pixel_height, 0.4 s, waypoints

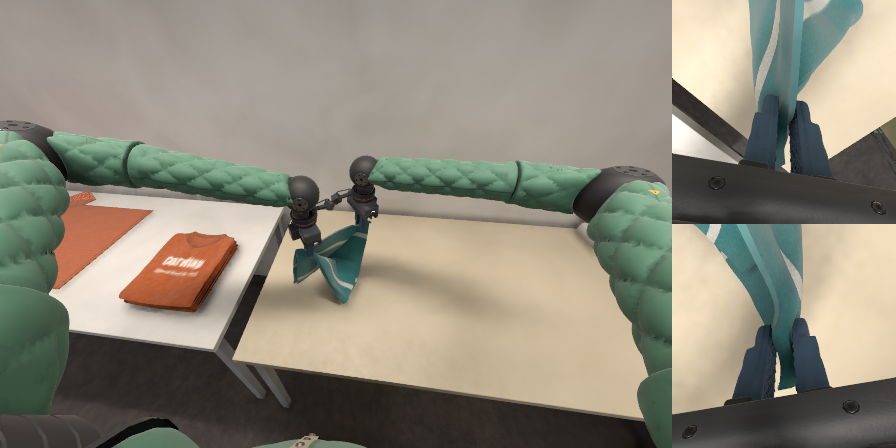R 83 509 572, 1 100 4, -46 -3 89, 14. L -83 508 461, 0 100 4, 45 4 -89, 11. Base. Camera 745, 0 66 75, 100 0 0

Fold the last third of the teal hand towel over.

R361224236498485500493 L316255236498486499495 B500500500
